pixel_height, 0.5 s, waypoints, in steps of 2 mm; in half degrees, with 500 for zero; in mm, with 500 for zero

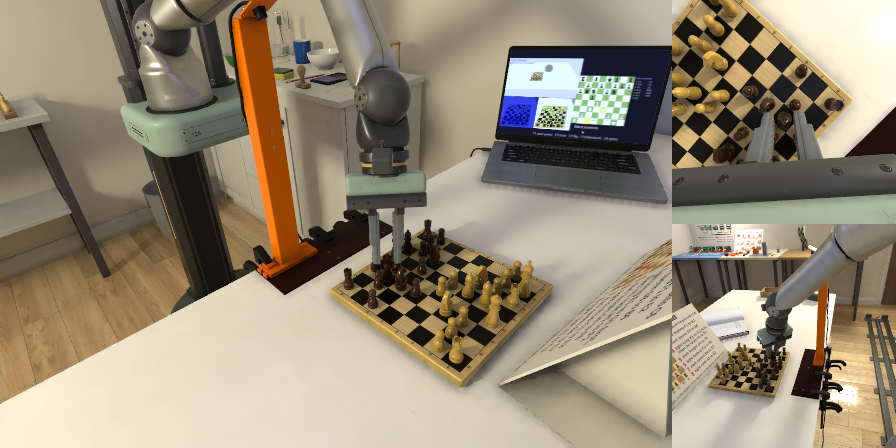R 49 367 494, -1 94 -34, -100 0 3, 20. Camera 1169, -4 53 85, 100 7 0

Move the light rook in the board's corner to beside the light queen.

R387244411500499500500
